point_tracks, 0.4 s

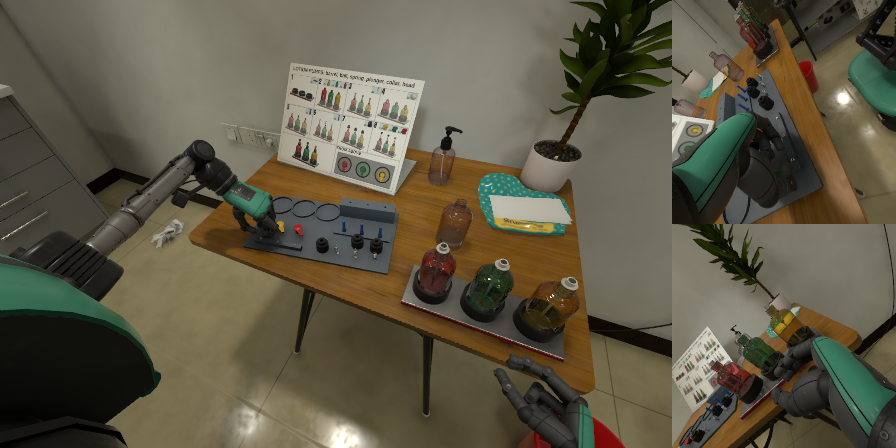R 262 221 446, -50 -48 72, 86 -40 33, 15, tips 15 32 124, 23 61 125, 6 62 125, -10 40 66, -22 39 60. L -182 25 722, 6 70 71, -96 -15 23, 7, tips 17 -31 106, 18 -63 108, 6 -43 74, -10 -40 66, -22 -39 60. Base. Head 27 39. Camera 1303, -5 -70 -71
0: (601.1, 453.2, 0.359)
1: (501.8, 376.6, 0.440)
2: (517.2, 363.7, 0.452)
3: (0.015, 0.032, 0.124)
4: (0.023, 0.061, 0.125)
5: (0.006, 0.062, 0.125)
6: (-0.010, 0.040, 0.066)
7: (-0.022, 0.039, 0.060)
10: (246.8, 195.5, 0.637)
11: (255.2, 232.6, 0.725)
12: (265.1, 234.3, 0.719)
13: (0.017, -0.031, 0.106)
14: (0.018, -0.063, 0.108)
15: (0.006, -0.043, 0.074)
16: (-0.010, -0.040, 0.066)
17: (-0.022, -0.039, 0.060)
base: (0.000, 0.000, 0.000)
head: (0.470, 0.679)

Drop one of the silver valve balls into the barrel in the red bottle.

0: (601.1, 453.3, 0.359)
1: (501.7, 376.8, 0.440)
2: (517.2, 363.7, 0.451)
3: (0.015, 0.031, 0.124)
6: (-0.010, 0.041, 0.066)
7: (-0.021, 0.039, 0.060)
10: (247.9, 197.7, 0.642)
11: (256.0, 234.2, 0.730)
12: (265.9, 236.0, 0.724)
13: (0.018, -0.031, 0.106)
15: (0.006, -0.043, 0.075)
17: (-0.021, -0.039, 0.060)
